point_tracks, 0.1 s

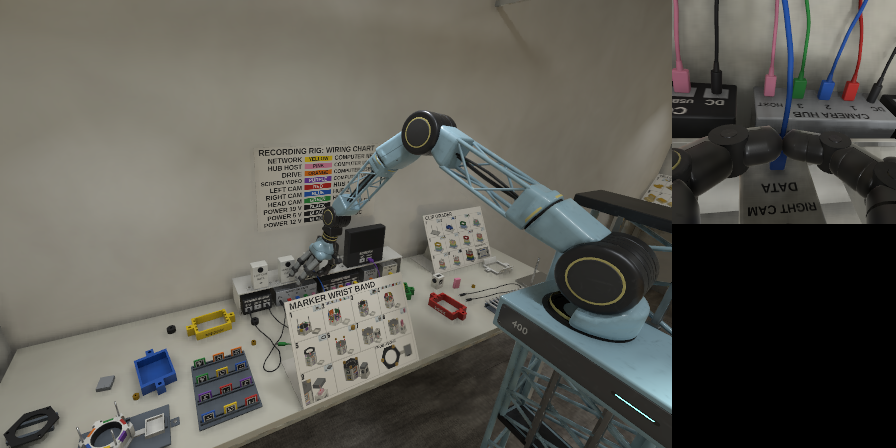R -81 209 1323, -30 85 43, -81 1 -59, 0, tips 0 -14 159, 30 95 176, 0 9 161, -30 95 176. Base. Camera 1636, 5 -92 -39
0: (323.6, 250.1, 1.271)
1: (317.3, 273.7, 1.329)
2: (313.2, 274.2, 1.317)
3: (0.000, -0.014, 0.159)
4: (0.030, 0.095, 0.176)
5: (0.000, 0.009, 0.161)
6: (-0.030, 0.095, 0.176)
base: (0.000, 0.000, 0.000)

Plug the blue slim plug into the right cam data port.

0: (322.9, 249.6, 1.271)
1: (316.5, 273.1, 1.330)
2: (312.4, 273.6, 1.318)
3: (0.000, -0.003, 0.152)
5: (0.000, -0.007, 0.151)
